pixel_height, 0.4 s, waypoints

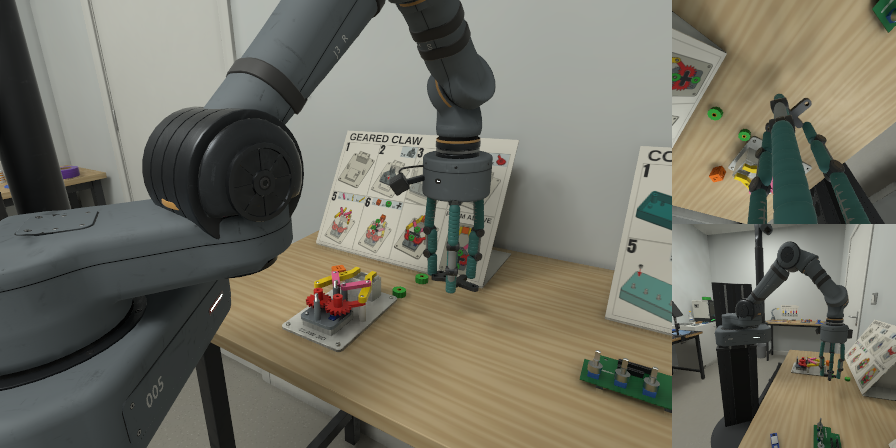R 179 315 616, 1 100 1, 70 0 -71, 57. Base. Camera 399, -1 34 94, 100 4 0

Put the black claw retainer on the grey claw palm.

R395270091500574502488 B500500500
